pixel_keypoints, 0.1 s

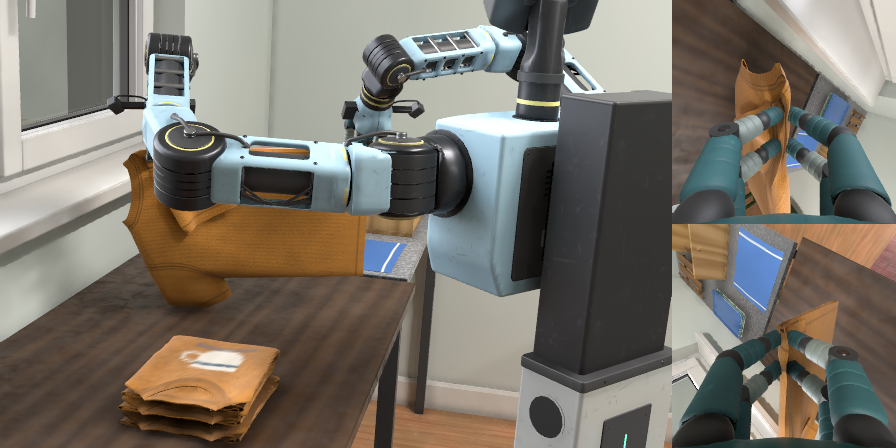R 43 -130 1696, -20 62 76, 17 78 -60, 0, tips 19 -7 131, 19 9 131, -19 9 131, -19 -8 132. L -301 -123 1603, -20 62 76, -17 -79 59, 1, tips 18 9 131, 19 -8 130, -19 -10 128, -19 7 128. Base. Camera 602, 6 -97 -25

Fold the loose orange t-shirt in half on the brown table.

R543310511522372510525384511t500523486i500467479m500466477r500534477 L341308488331376488332387490t501477487i500531479m500523487r500475484 B500500500
